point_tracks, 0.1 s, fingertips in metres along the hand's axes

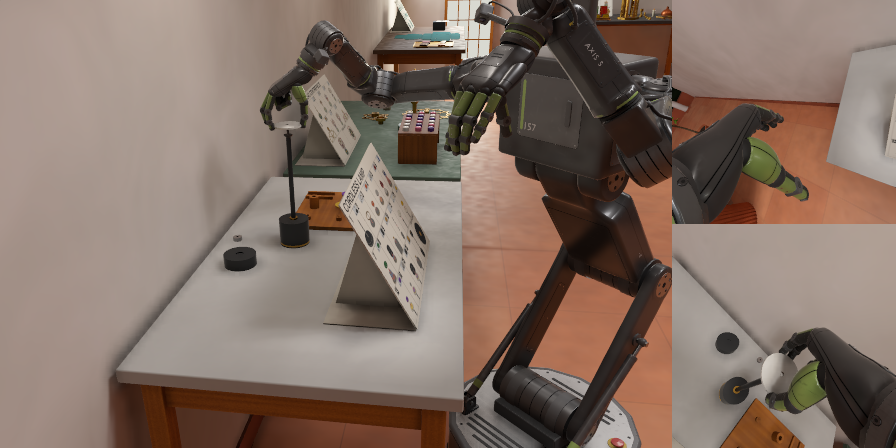R -119 -245 1561, 3 92 39, -100 6 -7, 59, tips 15 10 125, 24 84 126, 7 84 125, -10 42 56, -22 42 51. L 220 -133 978, 4 92 40, 82 -25 51, 96, tips 15 12 123, 21 -106 124, 4 -106 125, -13 -107 122, -28 -104 102. Base. Camera 708, -3 -92 -40
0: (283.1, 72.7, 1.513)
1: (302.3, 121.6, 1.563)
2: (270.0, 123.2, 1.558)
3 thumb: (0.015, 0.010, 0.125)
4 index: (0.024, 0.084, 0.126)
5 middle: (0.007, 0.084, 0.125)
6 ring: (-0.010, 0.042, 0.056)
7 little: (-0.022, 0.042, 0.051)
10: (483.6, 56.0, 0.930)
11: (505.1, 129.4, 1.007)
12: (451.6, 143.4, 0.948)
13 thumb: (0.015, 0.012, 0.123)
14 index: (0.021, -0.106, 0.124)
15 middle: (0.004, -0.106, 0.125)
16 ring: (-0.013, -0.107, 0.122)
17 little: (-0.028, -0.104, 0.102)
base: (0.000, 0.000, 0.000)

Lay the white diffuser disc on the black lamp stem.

0: (283.5, 74.6, 1.515)
1: (299.6, 123.5, 1.565)
2: (273.5, 124.9, 1.560)
3 thumb: (0.016, 0.027, 0.123)
4 index: (0.023, 0.077, 0.125)
5 middle: (0.006, 0.074, 0.123)
6 ring: (-0.011, 0.043, 0.056)
7 little: (-0.021, 0.042, 0.051)
10: (483.6, 55.9, 0.930)
11: (505.1, 129.2, 1.008)
12: (451.7, 143.2, 0.948)
